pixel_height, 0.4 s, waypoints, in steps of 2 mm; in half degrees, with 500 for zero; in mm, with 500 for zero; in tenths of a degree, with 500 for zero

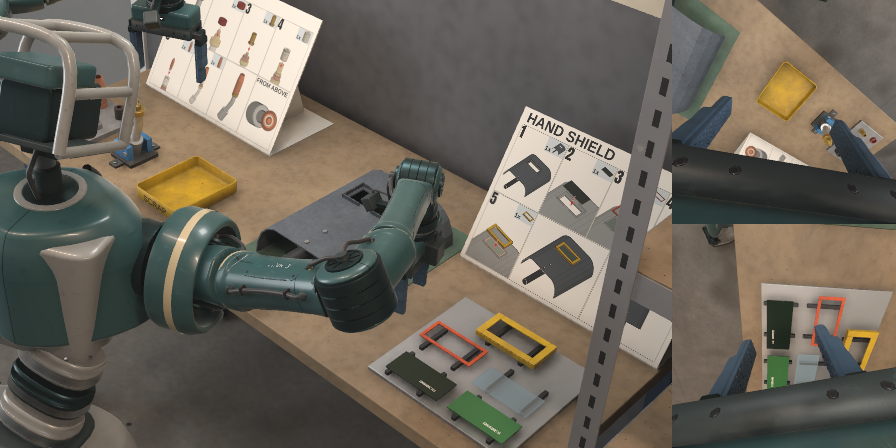R 143 1096 1321, 0 100 1, 47 -1 88, 66. L -268 933 1725, 0 100 0, -94 0 35, 110. Base. Camera 2081, 2 59 81, 100 -3 0

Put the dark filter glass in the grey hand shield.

R421356440500533500497 L169067574
